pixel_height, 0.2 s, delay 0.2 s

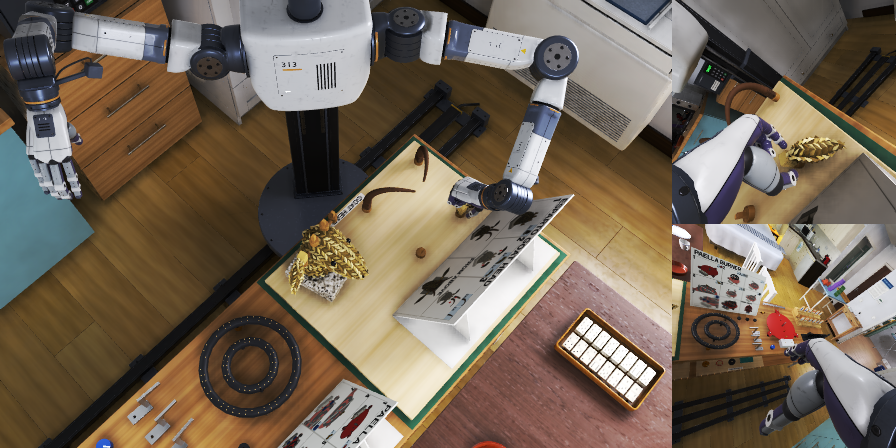R -511 1116 656, 0 100 0, 10 0 -99, 96, tips 15 -12 123, 21 106 124, 4 106 125, -13 107 122, -28 104 102. L 310 1585 801, -14 98 -10, 58 0 -81, 21, tips 15 -21 124, 15 -72 125, 6 -43 74, -10 -40 66, -21 -39 60. Base. Camera 1636, -1 90 43, 100 1 0

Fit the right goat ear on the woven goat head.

L462206052500500500490t500493500i500508500m500500500r500500500l500500500 B500500500
